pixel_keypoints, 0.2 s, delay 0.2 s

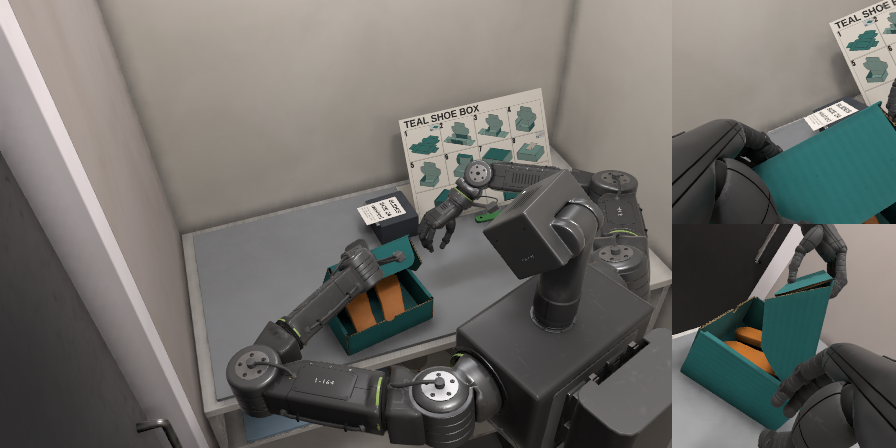R 247 54 1524, -7 86 51, -92 15 -37, 20, tips 13 23 104, 18 56 105, 3 56 105, -11 56 102, -23 57 91. L 80 89 1400, 34 43 83, 41 73 -55, 47, tips 13 -12 105, 18 -70 105, 3 -72 105, -11 -72 102, -23 -70 92. Base. Camera 1203, -9 -74 -67

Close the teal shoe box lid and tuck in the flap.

R612476490612536495586539486t500480501i500519500m501518500r500517501l500517500 L518524502537564509531550495t500481497i500517498m500512499r500506500l500503500 B500500500
